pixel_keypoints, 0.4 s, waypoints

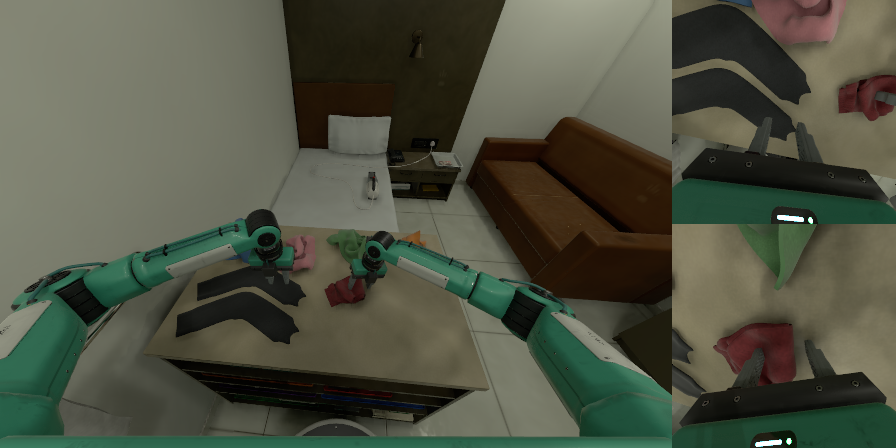R 85 219 798, -23 74 63, 96 5 28, 60. L -170 164 665, 0 74 67, 100 0 0, 36. Base. Head 0 42. Camera 1521, 0 -74 -67

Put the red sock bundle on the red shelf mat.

R533559503513591503528591497 L434542500452581500433581500 B500500500 E501500
